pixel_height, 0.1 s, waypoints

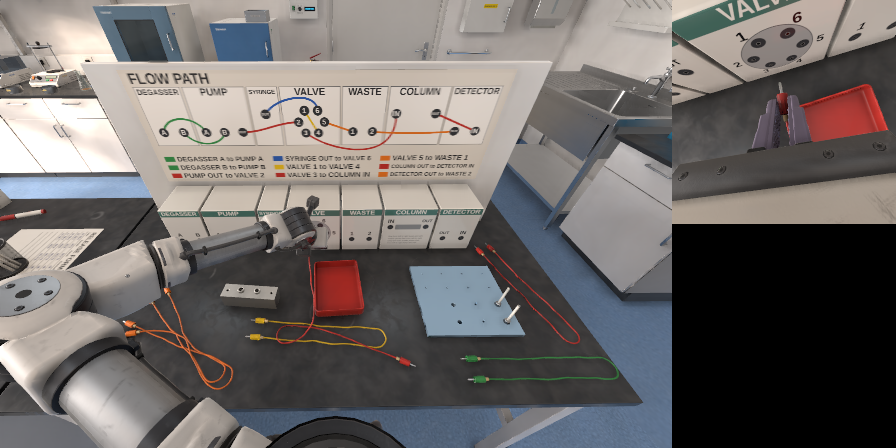R -73 542 538, 3 81 58, 100 0 -5, 11. Base. Head 0 41. Camera 658, 0 66 75, 100 0 0

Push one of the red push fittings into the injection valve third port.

R307247070495493501489 B500499500 E501500
